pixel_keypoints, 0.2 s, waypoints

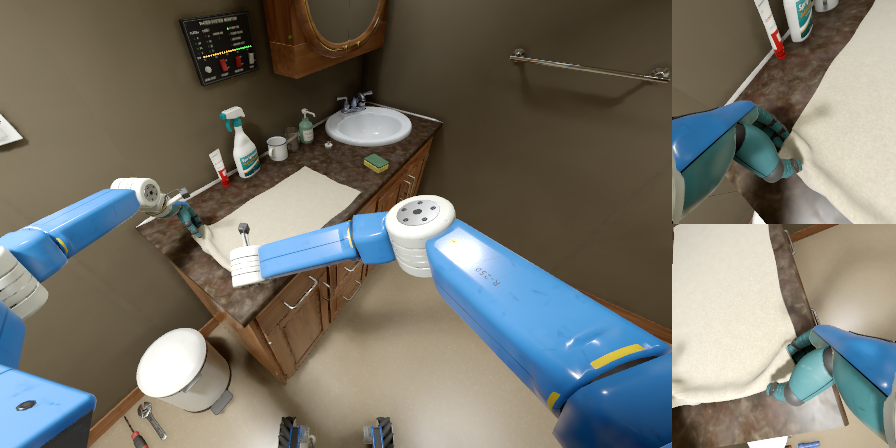R -239 125 695, -74 15 65, 67 26 70, 31, tips 15 24 124, 21 71 125, 4 68 125. L -429 19 796, 35 75 57, 39 43 -81, 32, tips 15 -23 124, 21 -71 126, 4 -69 125. Base. Head 0 46. Camera 1452, 0 -70 -72

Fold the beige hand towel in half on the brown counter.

R438564500402565496421570504t500500500i500500500m500503500 L336463501362515496363502505t500500500i500500499m500498500 B500500500
